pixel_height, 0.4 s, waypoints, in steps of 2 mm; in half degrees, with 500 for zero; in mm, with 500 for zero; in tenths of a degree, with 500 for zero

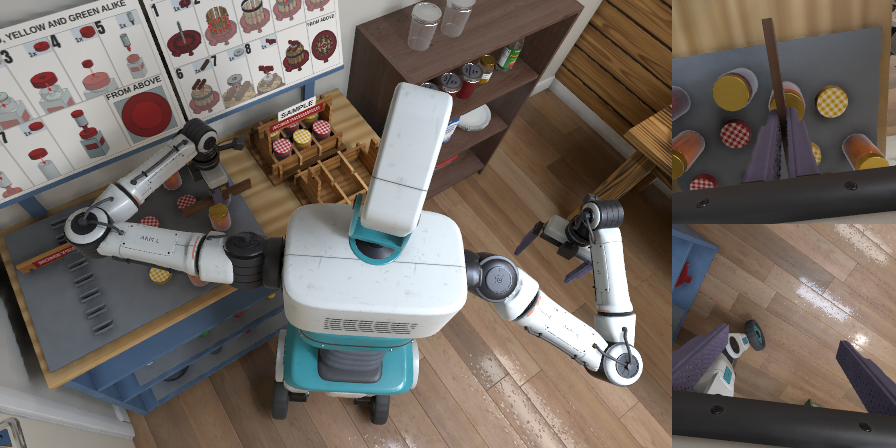R 619 1047 476, 0 100 0, 84 0 -54, 128. L -243 1085 662, 0 100 -1, 54 0 -84, 8. Base. Camera 2054, 7 88 48, 100 -8 0

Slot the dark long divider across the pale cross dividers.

R543263504 L267173484501500500492 B500500500
